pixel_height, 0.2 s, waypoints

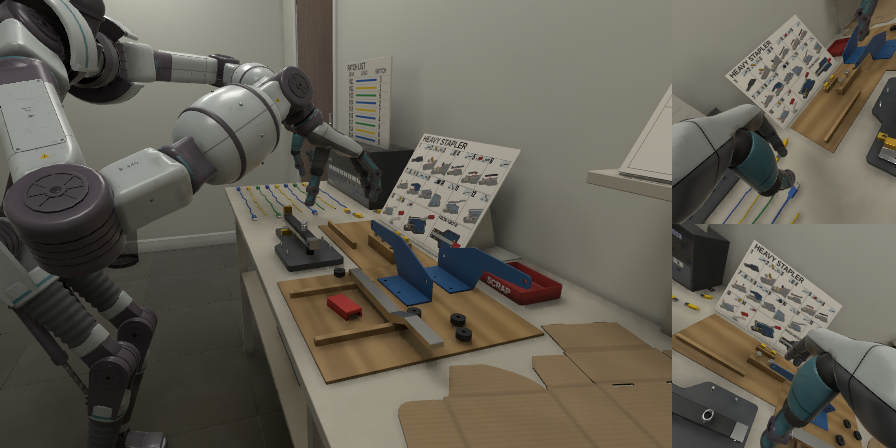R 11 218 918, 3 100 1, 94 -3 33, 119, tips 21 -13 152, 30 130 153, 5 129 155. L -79 228 1294, 0 100 0, -99 0 12, 13, tips 22 -35 153, 23 -82 155, 8 -54 93. Camera 385, 0 30 96, 100 0 0

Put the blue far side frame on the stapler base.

R340194167t500504501i500498501m500500500 L309169157500500500501t500500500i500500500m500500500
